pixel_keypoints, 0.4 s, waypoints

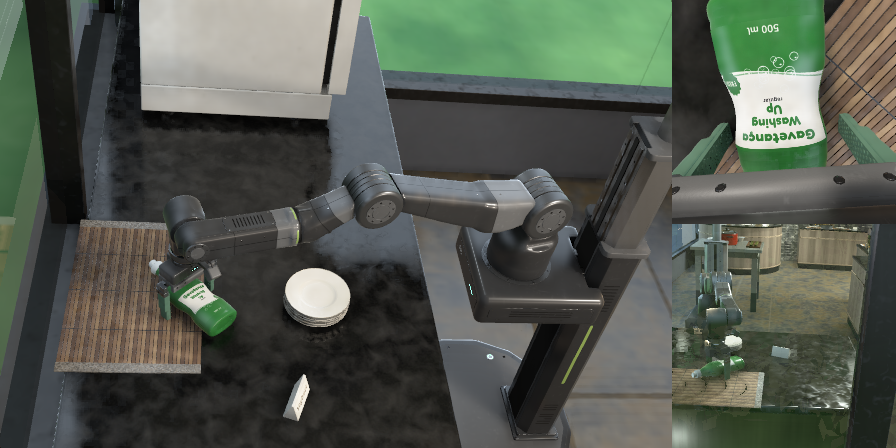R -312 157 1891, -9 74 66, -66 45 -60, 109. Camera 1467, 13 -72 -69

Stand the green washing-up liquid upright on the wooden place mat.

R351550500363599490340621511
